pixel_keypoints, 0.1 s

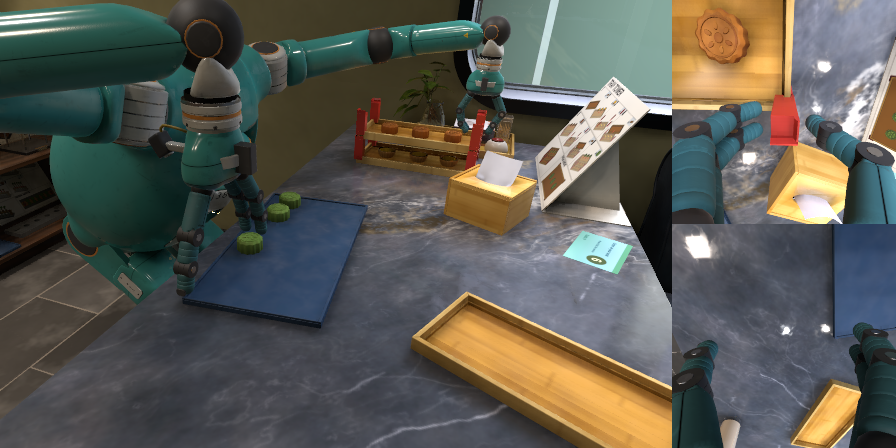R -133 28 556, -4 89 46, 33 -42 84, 126, tips 0 -75 146, 12 74 147, -12 74 147. L 371 -253 1237, -4 89 46, 93 20 -31, 42, tips 0 30 145, 12 -29 146, -12 -29 146. Base. Camera 472, 4 -89 -46

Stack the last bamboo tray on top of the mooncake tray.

R379389500 L650268489655342489628337491t500500500i500501500m500500500 B500500500
